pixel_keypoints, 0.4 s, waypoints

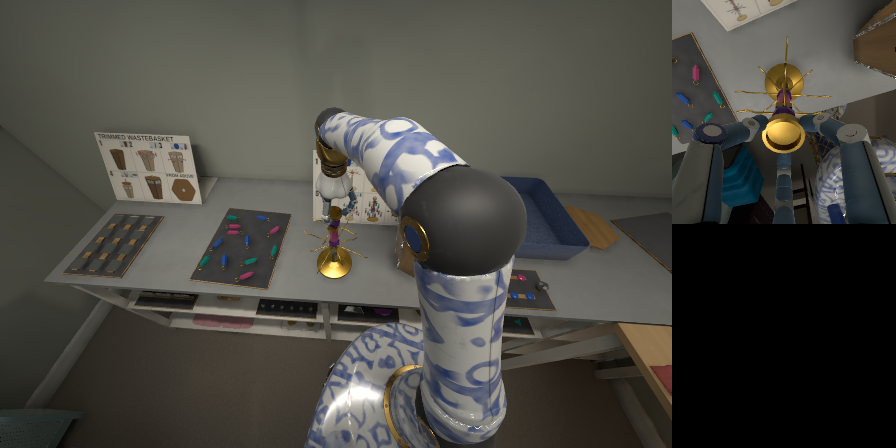R -5 -34 642, 0 62 79, 60 63 -49, 42, tips 0 -29 146, 24 14 146, -25 15 146. Base. Head 20 52. Camera 1607, 0 -62 -79

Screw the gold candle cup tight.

R497433500491469504504492496t500494500i505503500m495502500 B500500500
